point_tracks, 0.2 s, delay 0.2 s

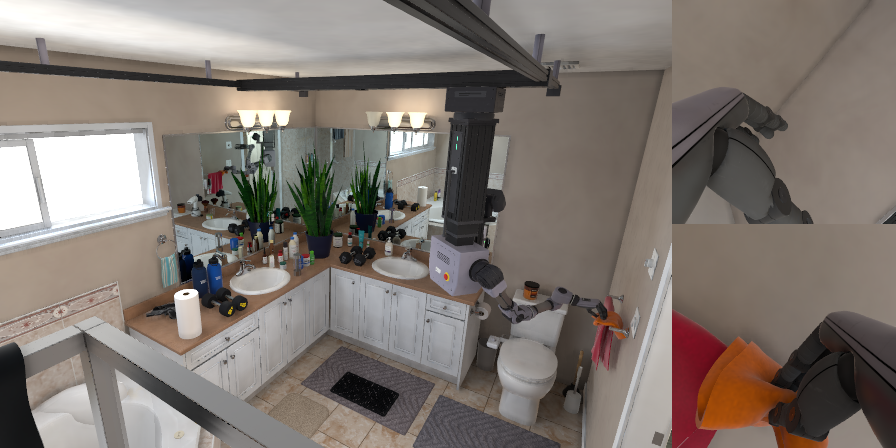R 1431 496 2042, 56 82 -12, 64 -52 -57, 10, tips 10 28 124, 21 51 126, 5 54 129, -11 50 123, -28 48 110. L 1020 -135 2509, 46 -39 80, -88 -31 36, 96, tips 15 12 123, 26 -103 125, 5 -106 125, -16 -106 122, -40 -102 103. Base. Camera 2222, 1 -96 -29
0: (587.0, 296.4, 2.056)
1: (598.5, 316.3, 2.050)
2: (604.2, 314.2, 2.033)
3: (0.010, 0.028, 0.124)
4: (0.021, 0.051, 0.126)
5: (0.005, 0.054, 0.129)
6: (-0.011, 0.050, 0.123)
7: (-0.028, 0.048, 0.110)
10: (486.9, 209.0, 2.413)
11: (480.5, 200.0, 2.530)
12: (498.5, 205.1, 2.489)
13: (0.015, 0.012, 0.123)
14: (0.026, -0.103, 0.125)
15: (0.005, -0.106, 0.125)
16: (-0.016, -0.106, 0.122)
17: (-0.040, -0.102, 0.103)
base: (0.000, 0.000, 0.000)

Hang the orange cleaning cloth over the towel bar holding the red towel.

0: (583.4, 299.4, 2.066)
1: (596.6, 318.5, 2.056)
2: (600.4, 316.9, 2.044)
3: (0.020, 0.071, 0.105)
4: (0.019, 0.026, 0.113)
5: (0.005, 0.036, 0.118)
6: (-0.010, 0.042, 0.119)
7: (-0.029, 0.049, 0.109)
10: (486.9, 209.0, 2.413)
11: (480.4, 200.0, 2.530)
12: (498.5, 205.1, 2.489)
14: (0.026, -0.105, 0.124)
